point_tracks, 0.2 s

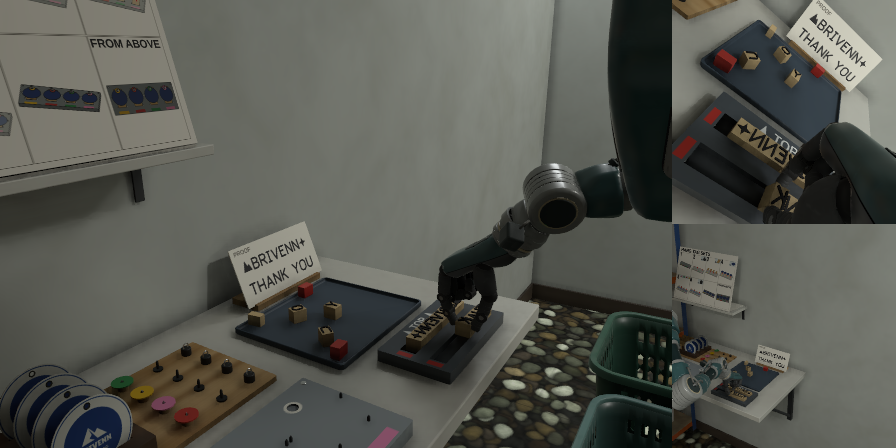R 189 141 800, 2 95 30, -82 -15 56, 9, tips 15 30 124, 15 62 125, 7 45 63, -10 43 56, -22 42 51. Base. Camera 412, -3 -96 -29
0: (467.3, 241.5, 0.765)
1: (472.8, 320.9, 0.792)
2: (454.0, 315.9, 0.809)
3: (0.015, 0.030, 0.124)
4: (0.015, 0.062, 0.125)
5: (0.007, 0.045, 0.063)
6: (-0.010, 0.043, 0.056)
7: (-0.022, 0.042, 0.051)
base: (0.000, 0.000, 0.000)

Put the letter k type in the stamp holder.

0: (467.4, 241.5, 0.765)
1: (469.8, 320.0, 0.795)
2: (456.9, 316.6, 0.806)
3: (0.016, 0.039, 0.121)
4: (0.017, 0.053, 0.122)
6: (-0.010, 0.044, 0.056)
